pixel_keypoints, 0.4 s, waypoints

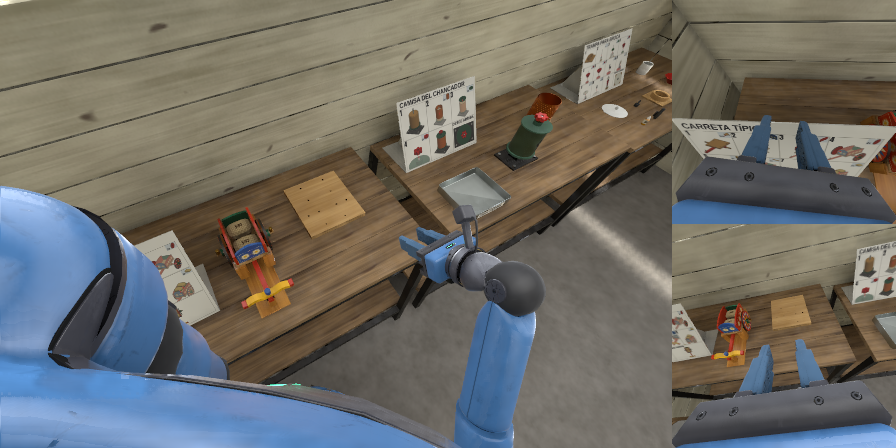R 160 32 620, -40 -26 88, 87 -40 28, 33. L -594 85 696, -42 -7 91, 89 -25 39, 36. Base. Head 21 55. Camera 941, 0 -57 -82

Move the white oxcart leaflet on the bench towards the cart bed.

R620553500 L224587497254547487227565492 B500500500
